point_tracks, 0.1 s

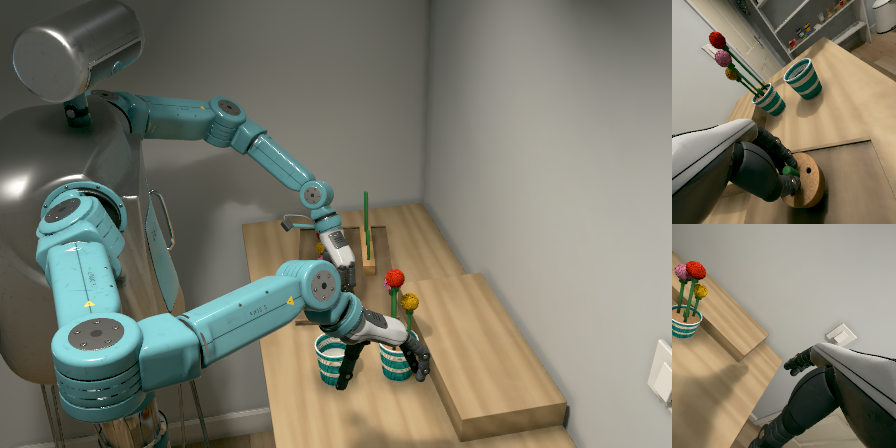R 66 227 1054, 3 87 50, 97 -14 18, 96, tips 15 -12 123, 21 106 124, 4 106 125. L 9 148 1634, 3 87 50, -57 -40 72, 8, tips 15 -32 125, 24 -55 126, 7 -55 125. Base. Camera 1849, -3 -87 -50
0: (379.4, 310.4, 0.994)
1: (341.5, 381.8, 1.043)
2: (416.2, 368.2, 1.064)
3: (0.015, -0.012, 0.123)
4: (0.021, 0.106, 0.124)
5: (0.004, 0.106, 0.125)
10: (337.4, 242.6, 1.574)
11: (335.2, 283.9, 1.644)
12: (342.2, 289.6, 1.624)
13: (0.015, -0.032, 0.125)
14: (0.024, -0.055, 0.126)
15: (0.007, -0.055, 0.125)
base: (0.000, 0.000, 0.000)

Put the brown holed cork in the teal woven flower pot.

0: (379.3, 310.3, 0.994)
1: (341.3, 381.7, 1.043)
2: (416.0, 368.1, 1.064)
10: (337.3, 239.1, 1.570)
11: (336.1, 281.5, 1.637)
12: (341.1, 285.4, 1.623)
13: (0.016, -0.042, 0.122)
14: (0.023, -0.054, 0.124)
15: (0.006, -0.051, 0.124)
